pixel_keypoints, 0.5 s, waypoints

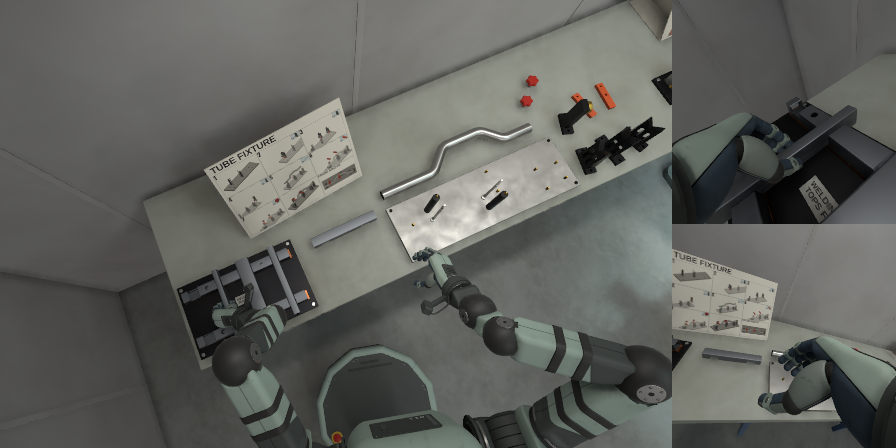R 195 110 959, -44 20 88, 6 -97 24, 47, tips 12 10 105, 18 69 105, 3 69 106, -11 69 102. L -325 237 1185, -18 -19 96, 95 -29 12, 10, tips 13 -26 104, 17 -49 105, 3 -48 105, -11 -46 102. Base. Camera 1258, -1 -26 -97

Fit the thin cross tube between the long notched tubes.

R615559500580590499580545501t500500500r500500500 L387644503394617502388620504t499484495i500510496m500504498r501504498 B500500500
